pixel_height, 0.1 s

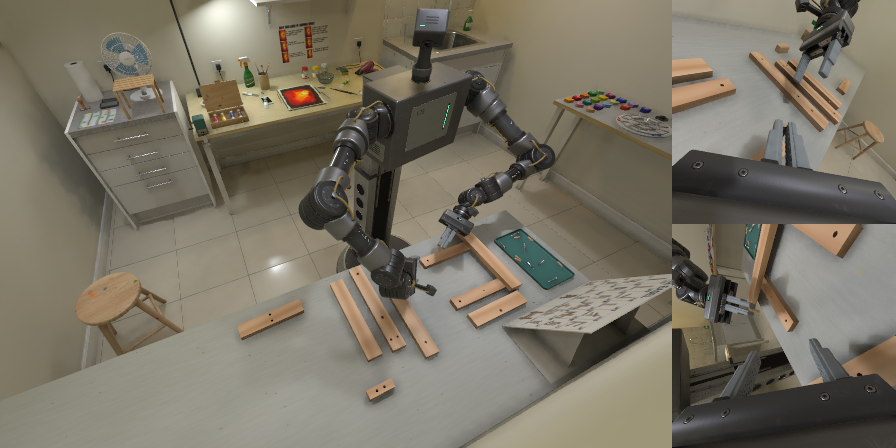R 250 849 591, 49 57 66, -5 77 -64, 68. L 371 859 705, -57 44 -69, -82 -25 52, 6. Base. Camera 975, -1 73 69, 100 2 0

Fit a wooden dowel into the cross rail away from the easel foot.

R414268126 L434245102479514486494 B500500500
